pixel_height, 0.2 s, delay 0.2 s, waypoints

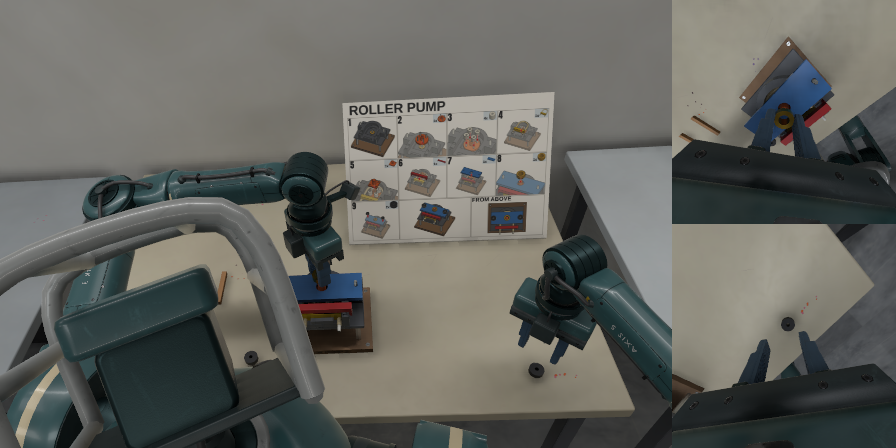R 274 735 440, 0 100 1, 79 1 -62, 42. L -79 668 561, 0 100 0, 50 0 -87, 25. Base. Camera 814, -5 70 71, 100 7 0

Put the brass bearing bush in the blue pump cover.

R540355053500499500500 L319273144500500500475 B500500500
